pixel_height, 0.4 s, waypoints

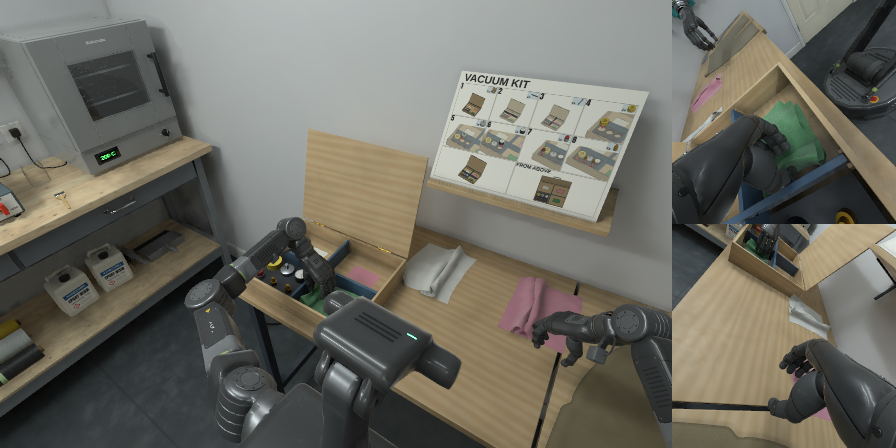R 457 780 503, 1 100 0, -56 1 83, 47, tips 15 16 124, 21 78 126, 4 78 125, -13 79 122, -27 81 109. L -109 860 790, -8 99 6, -80 -10 58, 24, tips 15 -27 124, 21 -66 125, 4 -66 125, -13 -66 121, -28 -67 110. Base. Camera 903, -3 60 80, 100 6 0

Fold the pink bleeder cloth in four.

R551351122500500500500t500500500i500500500m500500500r500500500l500500500 L316289054500500500499t500500500i500500500m500500500r500500500l500499500 B500500500
